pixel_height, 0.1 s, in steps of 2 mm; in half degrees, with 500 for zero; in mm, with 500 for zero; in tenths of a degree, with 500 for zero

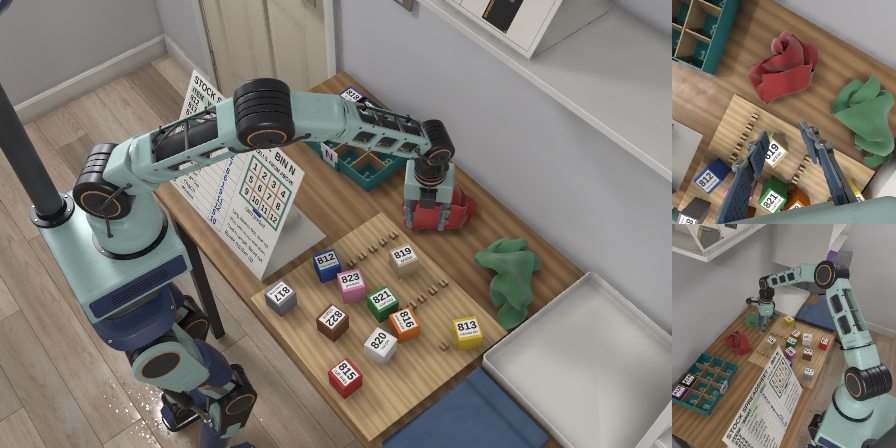R 142 1317 989, 2 99 12, 99 0 -14, 53. Base. Camera 2251, -3 80 60, 100 4 0

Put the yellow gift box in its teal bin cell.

R434237467500493500500
